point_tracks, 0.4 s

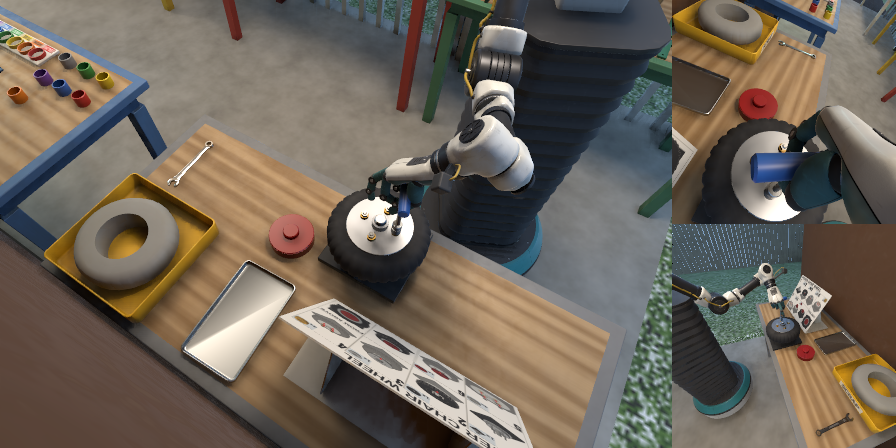R 113 -24 802, -12 71 70, -81 -48 35, 5, tips 21 50 114, 21 36 80, 4 106 126, -10 36 60, -23 37 55. Base. Camera 887, -1 -51 -86
0: (408.9, 159.5, 0.718)
1: (399.6, 213.5, 0.798)
2: (388.2, 207.3, 0.806)
3: (0.021, 0.050, 0.114)
4: (0.021, 0.036, 0.080)
5: (0.004, 0.106, 0.126)
6: (-0.010, 0.036, 0.060)
7: (-0.023, 0.037, 0.055)
base: (0.000, 0.000, 0.000)

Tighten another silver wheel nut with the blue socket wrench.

0: (408.7, 157.9, 0.714)
1: (398.9, 211.8, 0.794)
2: (389.7, 207.2, 0.801)
3: (0.021, 0.069, 0.103)
4: (0.018, 0.032, 0.078)
5: (0.004, 0.106, 0.125)
6: (-0.010, 0.039, 0.058)
7: (-0.022, 0.038, 0.053)
